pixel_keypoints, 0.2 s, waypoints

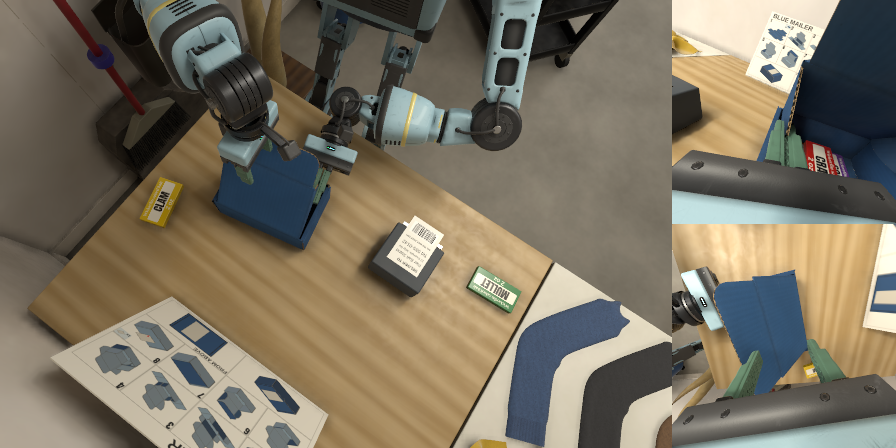R -142 -113 770, -6 33 94, -41 85 -33, 63. L -47 -57 916, -34 94 -6, -94 -34 -3, 2. Base. Camera 1766, 4 -28 -96

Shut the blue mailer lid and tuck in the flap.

R413358514431384512410439513 L496381500471455500483462500
